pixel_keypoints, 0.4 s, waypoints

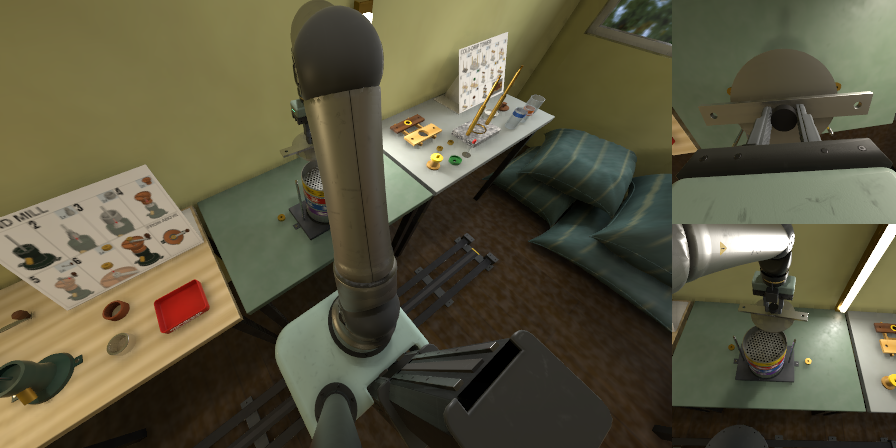R -68 -276 716, -1 54 84, 87 -40 27, 32. Camera 731, 0 -54 -84

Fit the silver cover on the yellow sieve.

R483341440480400449491393449
